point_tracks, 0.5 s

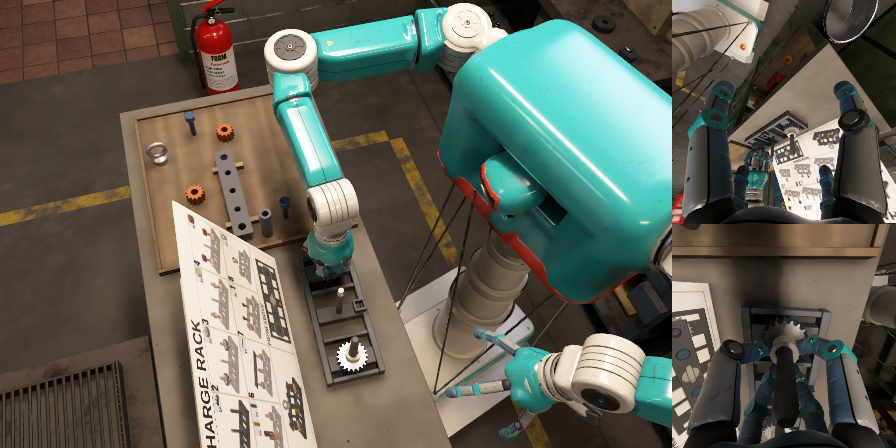R -13 81 1061, -3 53 85, 89 40 -22, 17, tips 0 -24 123, 25 0 122, 0 6 122, -6 0 122. L 235 238 823, -38 31 87, 19 95 -25, 126, tips 0 73 123, 73 0 123, 0 -73 123, -73 0 123. Camera 1005, 3 -53 -85
0: (330.0, 232.8, 0.960)
1: (320.0, 261.0, 1.066)
2: (336.9, 269.0, 1.057)
3: (0.000, -0.024, 0.123)
4: (0.025, 0.000, 0.122)
5: (0.000, 0.006, 0.122)
6: (-0.006, 0.000, 0.122)
10: (549.4, 376.9, 0.718)
11: (504.8, 432.9, 0.805)
12: (479.6, 333.0, 0.842)
13: (0.000, 0.073, 0.123)
14: (0.073, 0.000, 0.123)
15: (0.000, -0.073, 0.123)
16: (-0.073, 0.000, 0.123)

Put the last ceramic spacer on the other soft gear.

0: (330.3, 234.1, 0.965)
1: (323.6, 263.7, 1.069)
2: (333.8, 268.6, 1.064)
3: (0.000, -0.012, 0.118)
4: (0.007, 0.002, 0.114)
5: (0.000, -0.012, 0.111)
6: (0.011, 0.000, 0.111)
10: (549.3, 377.0, 0.718)
11: (504.7, 433.0, 0.805)
12: (479.6, 333.1, 0.842)
